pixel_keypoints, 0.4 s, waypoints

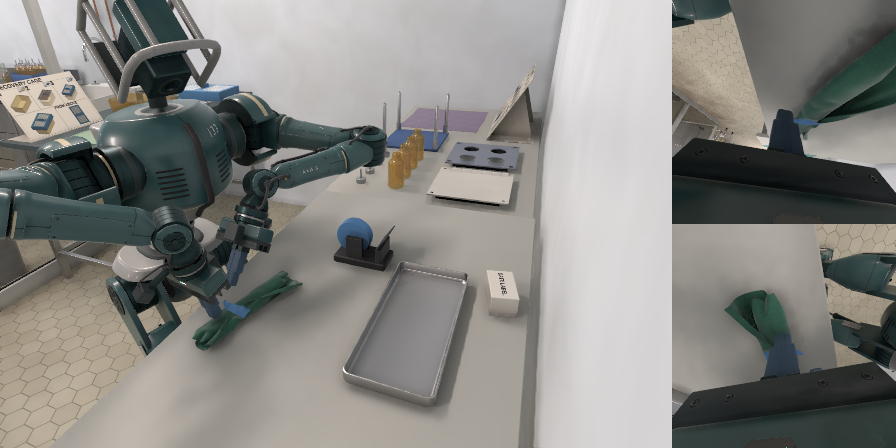R -231 164 819, 15 74 66, -84 -26 48, 0. L -217 115 898, -27 96 -7, 85 21 -48, 0. Base. Camera 1440, -5 -88 -48

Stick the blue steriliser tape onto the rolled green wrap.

R355568503384635501374628504 L404504464394592474385586479
